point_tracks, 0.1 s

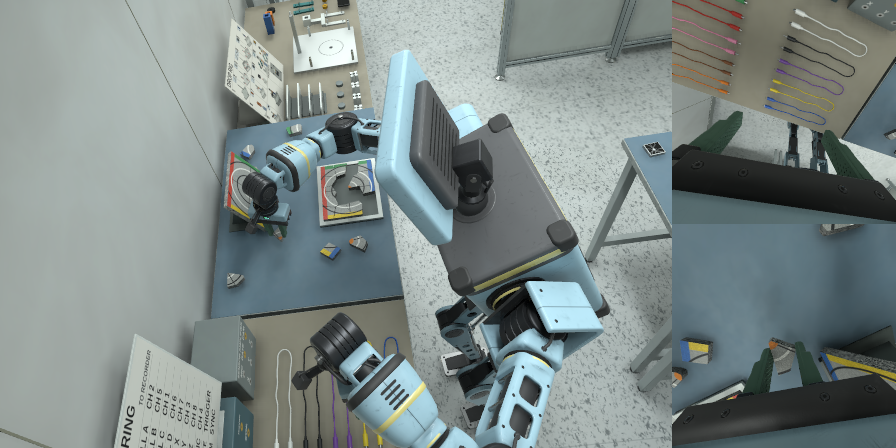R -175 24 1542, 14 57 81, -97 -10 23, 31. L 37 308 998, 16 57 81, -19 -78 59, 110. Base. Camera 2158, -15 -57 -80
0: (266.7, 207.1, 1.445)
1: (284.6, 232.0, 1.536)
2: (268.4, 230.3, 1.548)
10: (345.2, 360.0, 0.902)
11: (347.1, 351.0, 1.037)
12: (361.4, 416.0, 0.960)
base: (0.000, 0.000, 0.000)

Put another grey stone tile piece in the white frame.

0: (283.3, 199.6, 1.451)
1: (295.1, 225.4, 1.543)
2: (289.9, 222.7, 1.552)
10: (345.3, 359.9, 0.902)
11: (347.1, 351.0, 1.037)
12: (361.5, 415.9, 0.960)
